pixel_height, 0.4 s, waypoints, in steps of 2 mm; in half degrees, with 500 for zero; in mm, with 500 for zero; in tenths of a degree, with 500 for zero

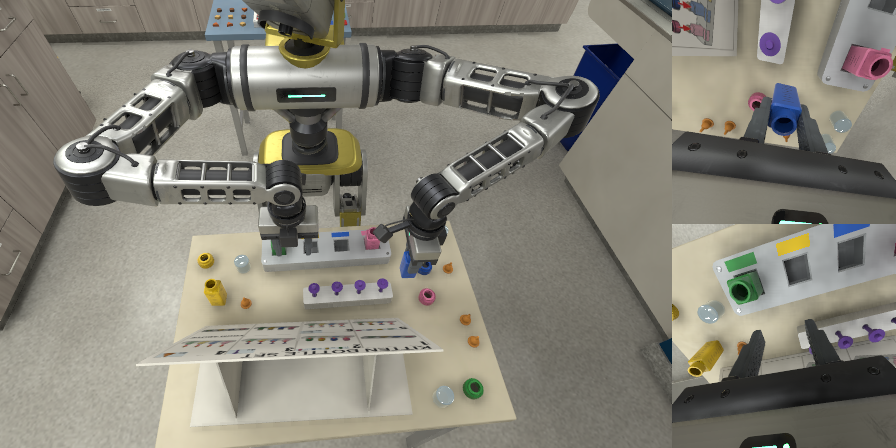R -78 659 415, 1 100 0, 100 -1 5, 52. L 176 668 396, 1 100 0, -5 0 100, 32. Base. Camera 1614, 2 81 59, 100 -2 0

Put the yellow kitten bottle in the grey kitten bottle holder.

R222273472499504500500 L358241471500497500493 B500500500
